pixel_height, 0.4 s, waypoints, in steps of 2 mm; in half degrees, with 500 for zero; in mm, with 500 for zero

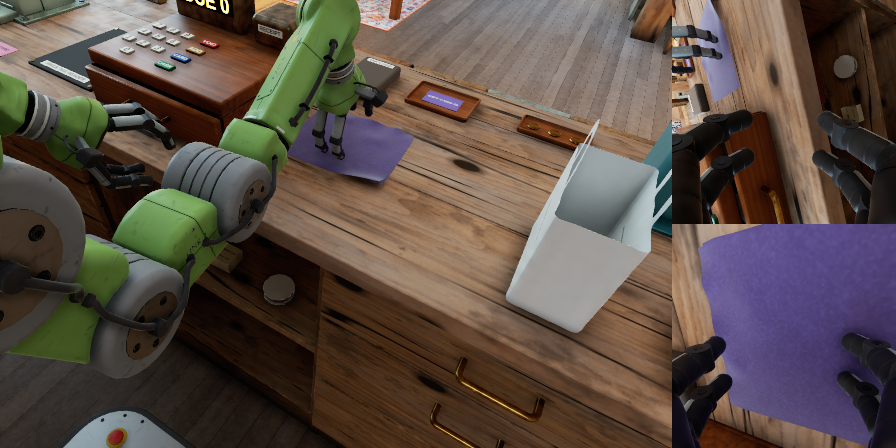R 53 475 728, 19 93 32, -48 38 -79, 94, tips 18 -55 147, 18 55 147, -18 55 147, -18 -55 147. L -261 438 562, 59 67 45, -53 74 -41, 51, tips 19 34 146, 18 -33 146, -18 -34 146, -18 34 147. Camera 1414, 5 71 70, 100 -7 0

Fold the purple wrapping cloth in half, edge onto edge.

R345131465500500500501t500500500i500500500m500500500r500500500 L150155488500500500501t500500500m500500500r500500500
